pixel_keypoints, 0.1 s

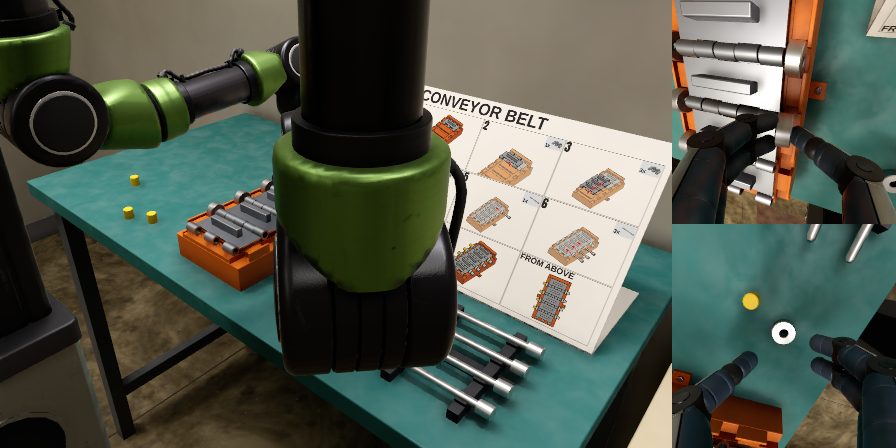R -13 66 814, -3 89 46, -23 44 -87, 47, tips 0 -33 145, 12 31 146, -12 32 146. L -64 -28 941, -21 74 64, 72 56 -42, 9, tips 0 13 144, 12 -13 146, -12 -13 146. Base. Camera 1379, 0 -87 -50

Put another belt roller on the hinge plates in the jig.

R490465506494559502485593507t500500500i500500500m500500500 L474388501465481503458471499t500489495i500511496m500509496 B500500500
